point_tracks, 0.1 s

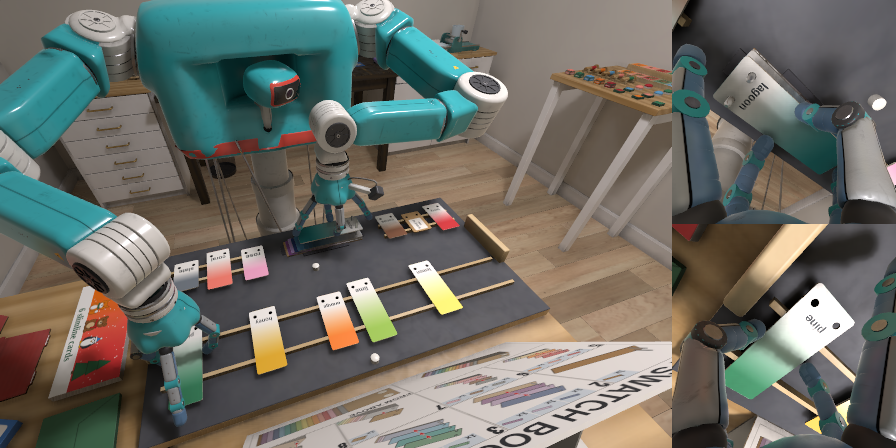R -226 194 475, 0 76 65, 95 -21 23, 45, tips 0 -29 123, 91 0 113, 0 29 123, -96 0 108. L -5 0 663, 1 76 65, 32 62 -72, 30, tips 0 21 123, 79 0 120, 0 -22 123, -79 0 120. Base. Camera 495, -1 -76 -65
0: (154.3, 305.4, 0.397)
1: (161.1, 358.9, 0.467)
2: (207.1, 345.7, 0.483)
3: (0.000, -0.029, 0.123)
4: (0.091, 0.000, 0.113)
5: (0.000, 0.029, 0.123)
6: (-0.096, 0.000, 0.108)
10: (331.7, 173.9, 0.585)
11: (336.3, 230.8, 0.645)
12: (328.8, 215.9, 0.681)
13: (0.000, 0.021, 0.123)
14: (0.079, 0.000, 0.120)
15: (0.000, -0.022, 0.123)
16: (-0.079, 0.000, 0.120)
base: (0.000, 0.000, 0.000)

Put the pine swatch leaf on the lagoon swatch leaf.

0: (154.3, 305.6, 0.397)
1: (160.9, 359.1, 0.467)
2: (207.2, 345.9, 0.483)
4: (0.095, 0.000, 0.109)
6: (-0.096, 0.000, 0.109)
10: (331.9, 179.7, 0.593)
11: (335.2, 233.0, 0.658)
12: (330.0, 222.5, 0.684)
13: (0.000, 0.014, 0.120)
14: (0.079, 0.000, 0.121)
15: (0.000, -0.011, 0.118)
16: (-0.079, 0.000, 0.121)
